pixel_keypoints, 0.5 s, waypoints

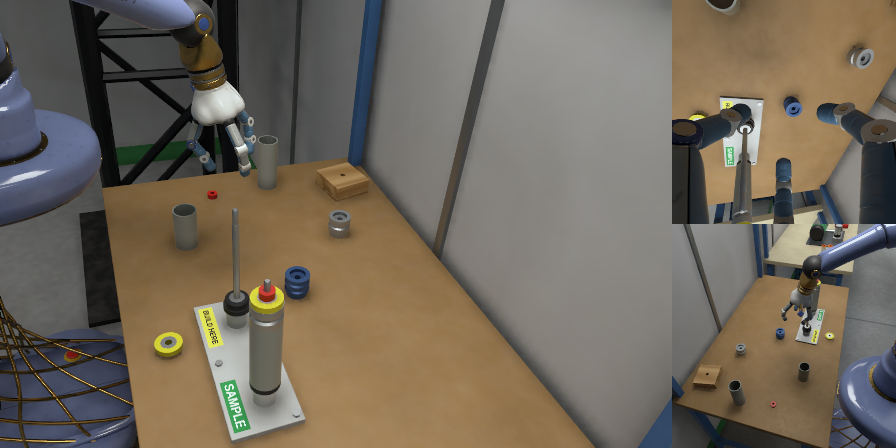R -186 -117 1040, 16 79 58, 99 -15 -7, 73, tips 0 -44 147, 39 22 147, -39 22 147. Base. Camera 791, 9 -81 -58

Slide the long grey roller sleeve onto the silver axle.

R410290673394371659440367667t500500500i501501500m499501500 B500500500
